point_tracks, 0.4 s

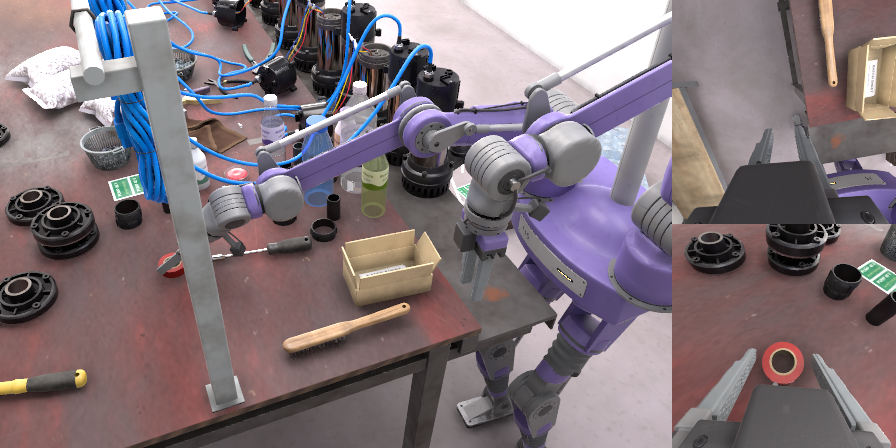R -359 70 1329, -64 42 64, 30 -63 72, 76. L 223 100 992, 0 75 66, -26 -64 72, 29. Camera 972, 0 -75 -66
0: (198.9, 232.2, 1.252)
1: (160.8, 269.7, 1.295)
2: (182.1, 240.5, 1.363)
10: (482.5, 230.1, 0.913)
11: (464.5, 273.6, 1.010)
12: (477.2, 294.9, 0.975)

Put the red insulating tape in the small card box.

0: (198.9, 239.6, 1.266)
1: (161.2, 276.5, 1.309)
2: (182.3, 247.3, 1.377)
10: (482.4, 230.0, 0.913)
11: (464.4, 273.6, 1.010)
12: (477.1, 294.8, 0.975)
